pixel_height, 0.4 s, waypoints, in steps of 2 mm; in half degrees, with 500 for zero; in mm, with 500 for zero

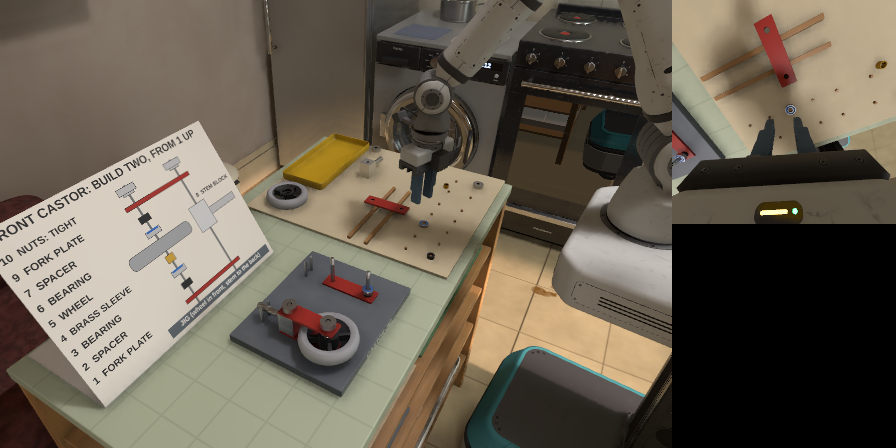R 178 560 871, 0 100 -1, 76 1 65, 27. Camera 1453, 0 59 81, 100 1 0

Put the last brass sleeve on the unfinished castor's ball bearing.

R445168436501522500500
